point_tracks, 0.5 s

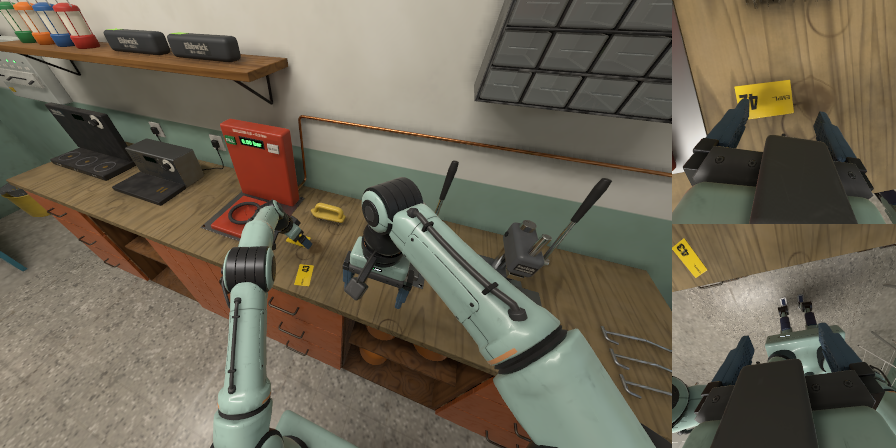R 76 135 481, 0 72 70, 93 26 -27, 94. L -145 58 942, 27 42 86, 76 46 -46, 94. Camera 746, 0 -72 -70
0: (380.4, 252.2, 0.398)
1: (346.0, 280.3, 0.497)
2: (400.7, 299.5, 0.466)
10: (284.5, 225.1, 0.839)
11: (308.6, 244.8, 0.916)
12: (288.7, 230.8, 0.969)

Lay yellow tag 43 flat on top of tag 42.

0: (380.3, 252.2, 0.398)
1: (346.0, 280.3, 0.497)
2: (400.7, 299.4, 0.466)
10: (283.6, 241.3, 0.785)
11: (302.0, 273.5, 0.824)
12: (302.3, 248.0, 0.905)
